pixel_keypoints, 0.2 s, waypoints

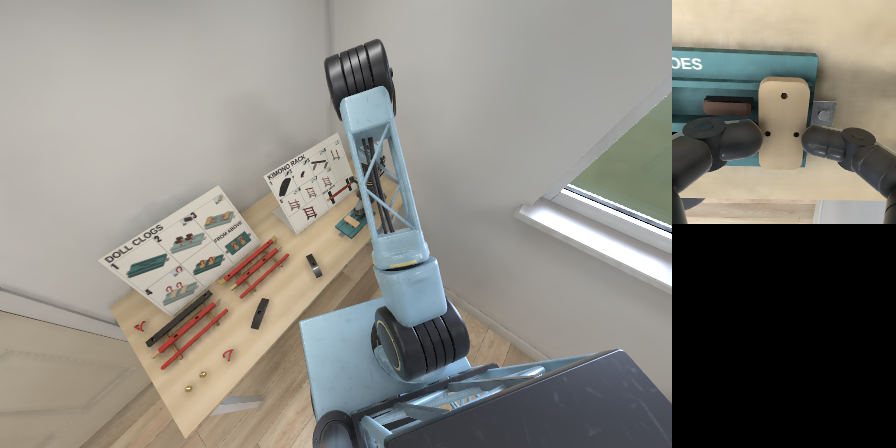R 144 -77 1133, 2 57 82, 66 -63 42, 26, tips 0 -27 158, 30 110 167, 0 22 160, -30 114 166. Base. Camera 905, 0 -59 -81

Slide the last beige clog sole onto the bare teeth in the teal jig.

R530450500526478503529473497t500502499i500500500m500497499r500500500
